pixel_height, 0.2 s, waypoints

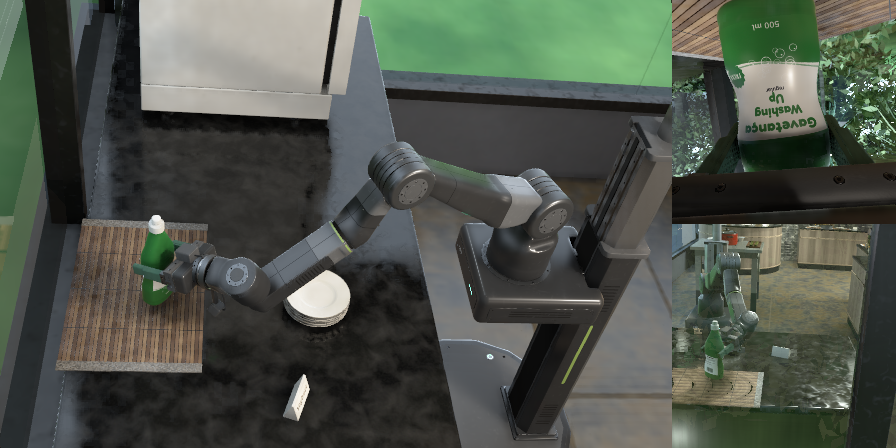R -195 1338 1261, -85 28 46, -48 -2 -88, 78. Camera 1467, 9 69 72, 99 -13 0

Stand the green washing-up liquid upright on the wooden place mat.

R138250127500494501490
